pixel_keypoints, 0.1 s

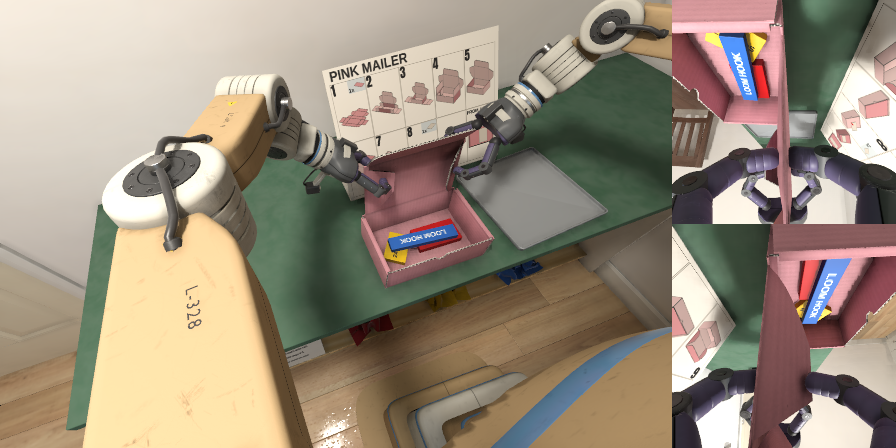R 220 -114 605, -65 62 45, 26 73 -63, 32, tips 0 -24 129, 0 24 130. L 95 -86 597, 78 22 59, -27 -73 63, 3, tips 0 10 129, 0 -11 130. Base. Camera 610, -7 -56 -83

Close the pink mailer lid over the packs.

R660342504601401501613421508t500502499i500495498 L500402502546429499550438505t500488492i500517490 B500500500
